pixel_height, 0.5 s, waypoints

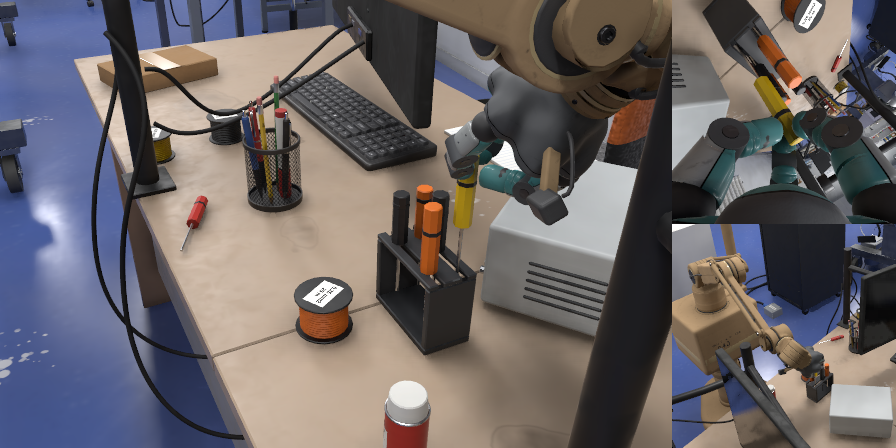R 131 258 530, -44 76 48, -62 -65 44, 12, tips 0 -13 115, 17 10 119, -15 9 121. Camera 468, -1 52 86, 100 1 0

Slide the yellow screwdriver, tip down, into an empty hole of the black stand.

R478202170500500500488i490494493m511494492
